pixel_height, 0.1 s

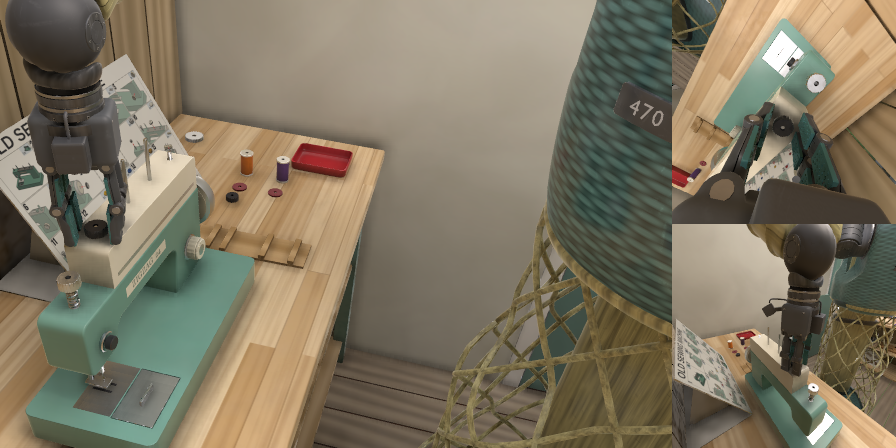R -252 427 572, 0 100 0, -98 0 -19, 37. Base. Camera 694, 5 58 81, 100 -9 0

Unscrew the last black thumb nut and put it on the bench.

R093220267500500500475
